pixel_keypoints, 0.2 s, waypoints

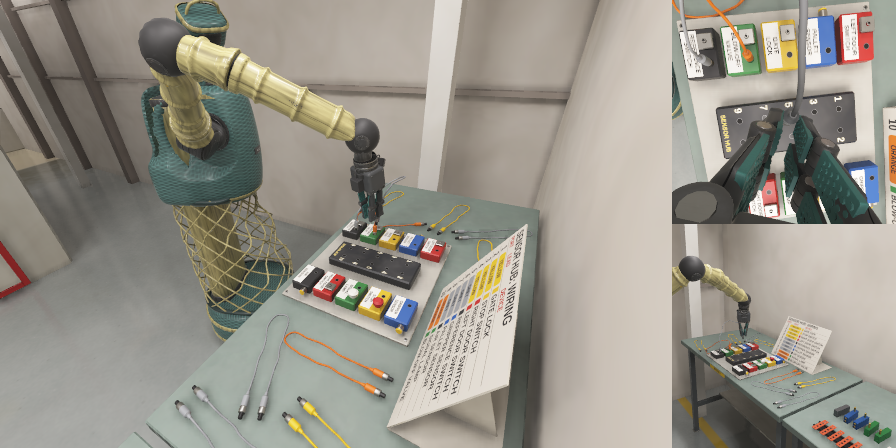R 107 -36 910, 18 78 60, 60 40 -70, 14. Base. Camera 1510, -5 -85 -52

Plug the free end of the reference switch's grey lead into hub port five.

R522452511530499506534503515 B500500500
